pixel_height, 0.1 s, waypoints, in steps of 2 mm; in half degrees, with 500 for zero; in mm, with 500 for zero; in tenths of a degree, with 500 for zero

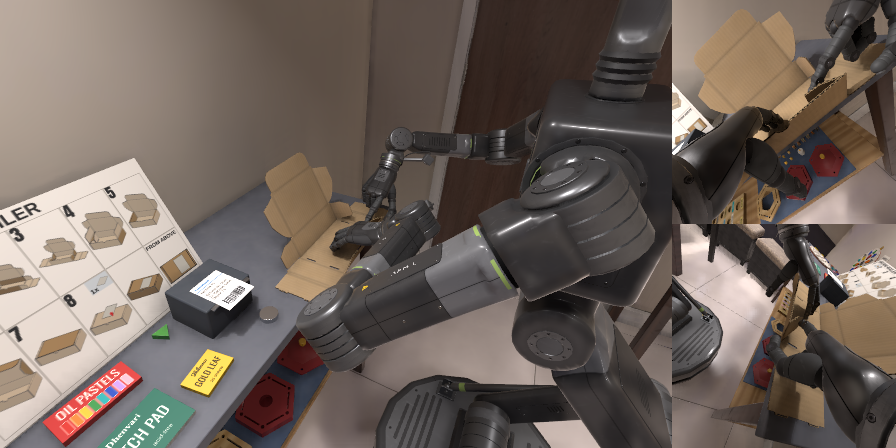R 135 555 893, -3 100 -5, -55 -6 -83, 4, tips 57 74 93, 22 147 92, 5 40 64, -10 37 59, -24 37 54. L 66 560 713, -16 98 16, 79 22 -57, 96, tips 15 12 123, 21 -106 124, 4 -106 125, -13 -107 121, -28 -105 102. Base. Camera 1364, 1 55 84, 100 -1 0

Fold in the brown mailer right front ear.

R379215405500500500502t500500501i495505492m500499501r500499500l500499500 L358256400499500498500t500500501i500500501m500505500r500500500l500501500 B500500500
